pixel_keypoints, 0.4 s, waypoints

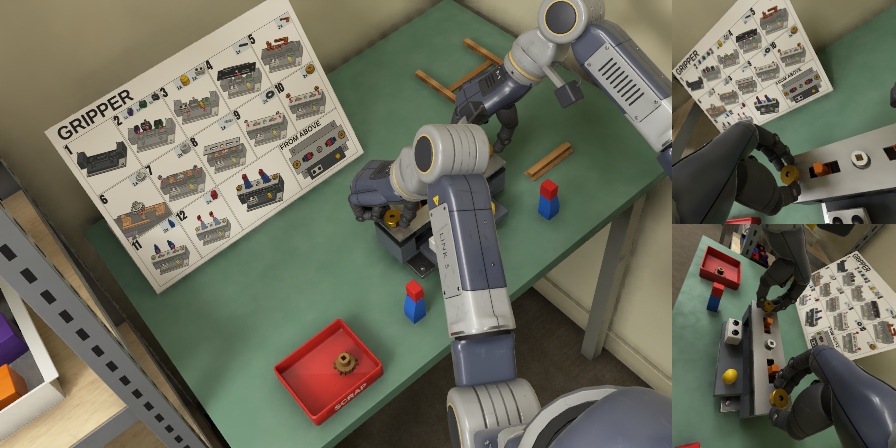R 221 -113 1087, 16 59 79, -98 17 7, 22, tips 14 27 124, 24 64 125, 6 64 126, -10 40 63, -21 39 57. L 79 -13 1041, 16 59 79, 80 40 -45, 22, tips 16 -27 125, 24 -63 126, 6 -63 125, -10 -40 64, -21 -39 57. Base. Camera 940, -16 -59 -79

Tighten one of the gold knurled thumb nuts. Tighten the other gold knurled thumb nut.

R646299500653375507637398493t501505499i499499500m500498499r500500503l500500503 L544402500566482508541487493t499492498i500503498m500502499r500500501l500500501 B500500500
